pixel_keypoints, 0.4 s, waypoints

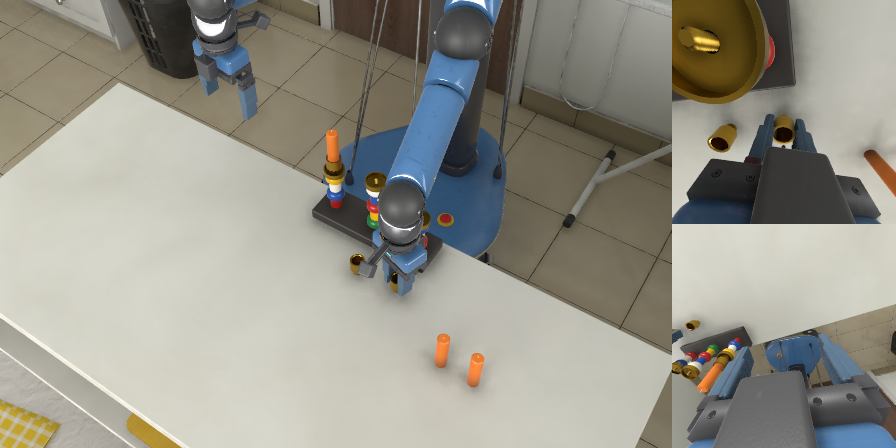R -195 -231 1419, 4 62 78, -74 -50 44, 94. L 115 106 1432, 4 62 78, 61 60 -52, 29. Camera 1217, -4 -62 -78

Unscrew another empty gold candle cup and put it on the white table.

R384234501 L561526501567595503552574500
